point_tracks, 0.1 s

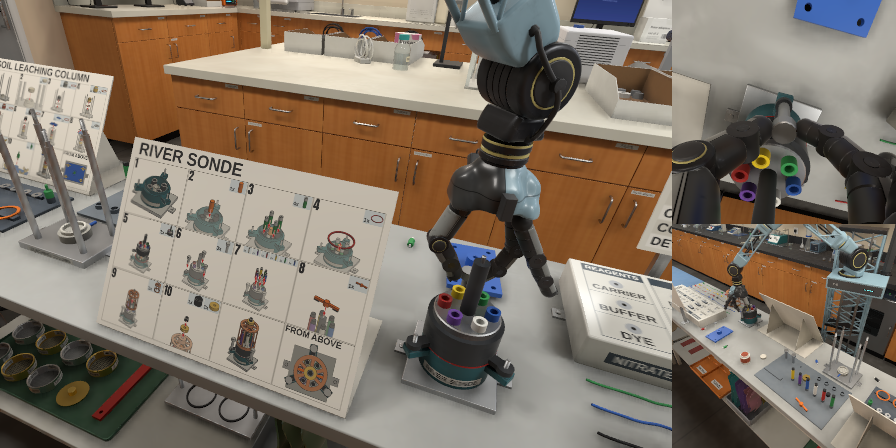R 203 68 591, -6 86 51, 100 8 -3, 19, tips 0 -22 175, 30 108 169, 0 20 178, -30 107 171. Base. Camera 480, 6 -86 -51
0: (489.6, 197.3, 0.530)
1: (456.1, 266.9, 0.592)
2: (482.0, 269.1, 0.591)
3: (0.000, -0.022, 0.175)
4: (0.030, 0.108, 0.169)
5: (0.000, 0.020, 0.178)
6: (-0.030, 0.107, 0.171)
base: (0.000, 0.000, 0.000)

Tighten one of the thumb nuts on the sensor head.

0: (489.6, 197.0, 0.530)
1: (460.9, 265.5, 0.595)
2: (477.1, 270.3, 0.587)
3: (0.000, -0.010, 0.171)
4: (0.030, 0.100, 0.174)
5: (0.000, -0.001, 0.169)
6: (-0.030, 0.109, 0.170)
